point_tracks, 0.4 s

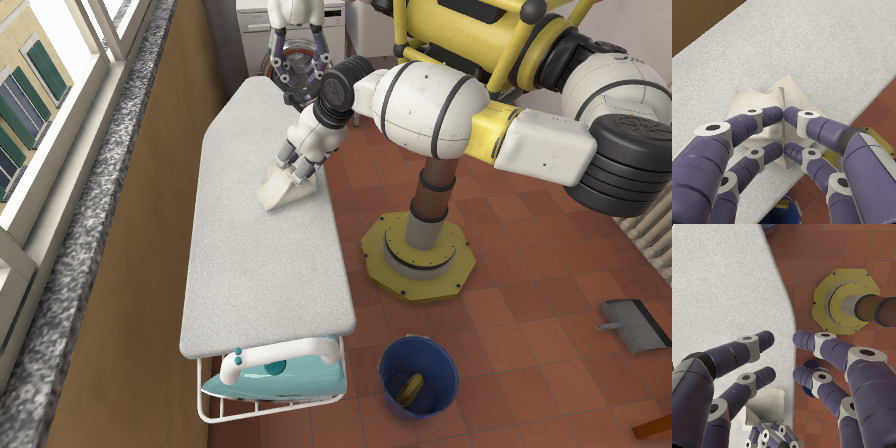R -105 -451 1121, 0 64 77, 98 -14 12, 25, tips 29 -25 234, 29 25 234, -29 25 234, -29 -25 234. L -104 -156 1015, -38 35 85, 58 -62 52, 0, tips 29 11 235, 29 -13 236, -29 -13 235, -29 12 236. Camera 1632, 0 -64 -76
0: (297.1, 32.5, 1.029)
1: (292.8, 74.2, 1.119)
2: (307.5, 72.8, 1.124)
3: (0.029, -0.025, 0.234)
4: (0.029, 0.025, 0.234)
5: (-0.029, 0.025, 0.234)
6: (-0.029, -0.025, 0.234)
10: (311.5, 142.1, 0.913)
11: (299.4, 163.9, 1.020)
12: (294.7, 167.9, 1.010)
13: (0.029, 0.011, 0.235)
14: (0.029, -0.013, 0.236)
15: (-0.029, -0.013, 0.235)
16: (-0.029, 0.012, 0.236)

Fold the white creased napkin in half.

0: (297.0, 32.5, 1.029)
1: (292.8, 74.2, 1.119)
2: (307.4, 72.8, 1.124)
5: (-0.029, 0.026, 0.234)
6: (-0.029, -0.026, 0.234)
10: (307.1, 139.5, 0.923)
11: (303.2, 162.6, 1.035)
12: (297.2, 165.6, 1.028)
13: (0.029, 0.002, 0.232)
14: (0.029, -0.002, 0.231)
15: (-0.029, -0.002, 0.231)
16: (-0.029, 0.001, 0.231)
